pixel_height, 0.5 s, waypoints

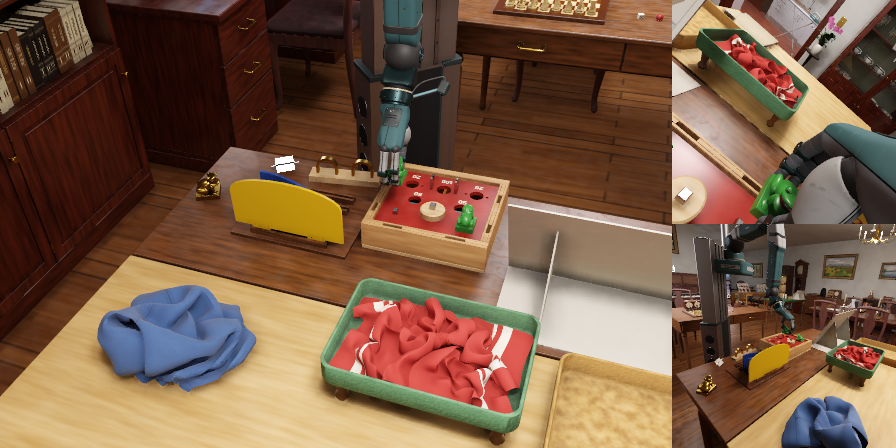R 86 808 1179, 5 100 -2, -38 0 -93, 34, tips 14 21 124, 21 70 125, 4 70 125. Base. Camera 972, -3 62 78, 100 5 0

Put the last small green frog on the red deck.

R397200095500499500485t502525493i499483495m500491497 B500500500
